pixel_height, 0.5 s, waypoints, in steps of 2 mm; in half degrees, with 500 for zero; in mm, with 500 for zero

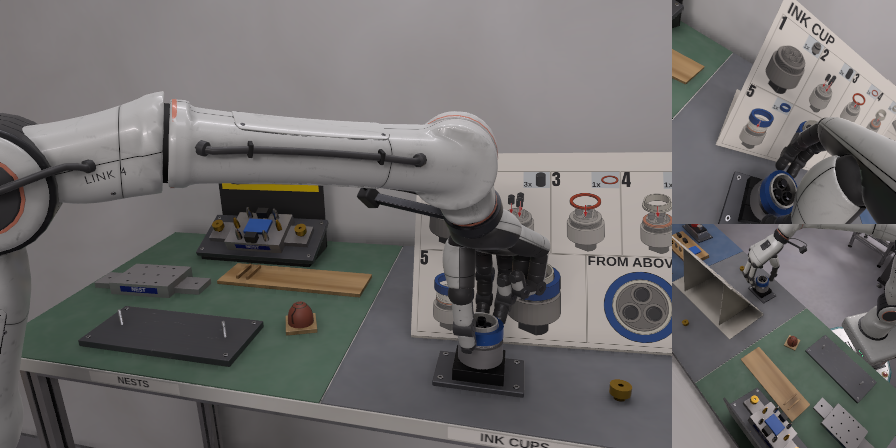R 174 388 673, 1 100 -1, 57 0 82, 63, tips 21 24 176, 34 109 178, 9 108 178, -14 57 94, -30 56 84. Camera 1350, -2 33 94, 100 6 0

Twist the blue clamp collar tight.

R479323481500424502501t500500500i500500500m500500500r500500500l501500500
